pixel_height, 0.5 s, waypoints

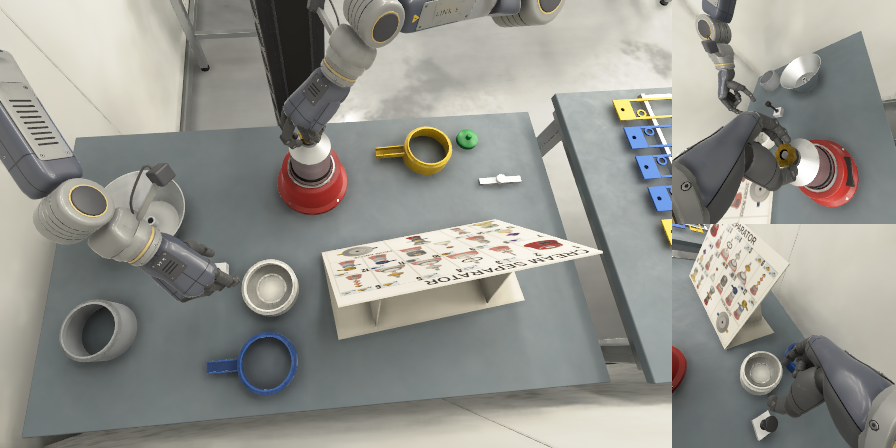R -188 619 135, 18 96 20, 72 1 -69, 34, tips 15 13 125, 15 81 126, 6 43 74, -10 40 66, -22 39 60. L -41 576 385, 0 100 1, 80 0 59, 35, tips 15 -22 124, 24 -71 125, 7 -73 125, -10 -43 56, -22 -42 51. Base. Camera 791, 2 94 33, 100 -2 0

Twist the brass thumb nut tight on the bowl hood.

R220265172500500500499t500500500i500500500m500500500r500500500l500500500 L306131216499458500501t500501500i500500500m500499500r499500500l500500500 B500500500
